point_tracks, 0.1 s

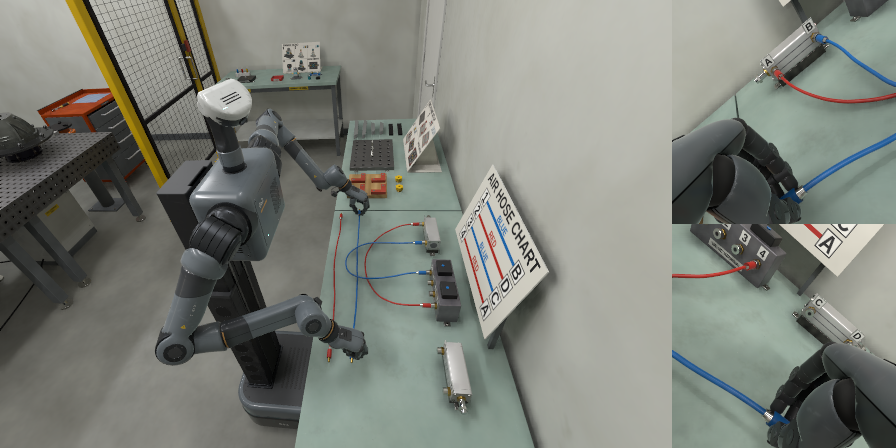R 51 392 1011, 7 77 64, 99 -1 -10, 8, tips 16 34 123, 25 58 124, 6 58 124, -14 42 56. L 111 -57 1540, 8 77 64, -99 -1 13, 7, tips 16 -34 123, 24 -58 124, 6 -57 125, -14 -42 56. Base. Camera 1012, -8 -76 -64
0: (349.7, 328.5, 0.934)
1: (347.0, 350.2, 1.012)
2: (355.9, 350.4, 1.009)
3: (0.016, 0.034, 0.123)
4: (0.025, 0.058, 0.124)
5: (0.006, 0.058, 0.124)
6: (-0.014, 0.042, 0.056)
10: (357.7, 189.6, 1.464)
11: (355.8, 210.9, 1.542)
12: (361.6, 210.9, 1.538)
13: (0.016, -0.034, 0.123)
14: (0.024, -0.058, 0.124)
15: (0.006, -0.057, 0.125)
16: (-0.014, -0.042, 0.056)
base: (0.000, 0.000, 0.000)

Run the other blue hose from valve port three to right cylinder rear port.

0: (342.3, 325.8, 0.910)
1: (341.4, 348.5, 0.987)
2: (348.0, 348.3, 0.986)
3: (0.022, 0.072, 0.103)
4: (0.023, 0.038, 0.115)
5: (0.006, 0.041, 0.115)
6: (-0.013, 0.042, 0.057)
10: (353.5, 186.0, 1.435)
11: (352.5, 207.7, 1.513)
12: (356.9, 207.9, 1.510)
13: (0.022, -0.075, 0.102)
14: (0.022, -0.038, 0.115)
15: (0.006, -0.037, 0.113)
16: (-0.013, -0.042, 0.056)
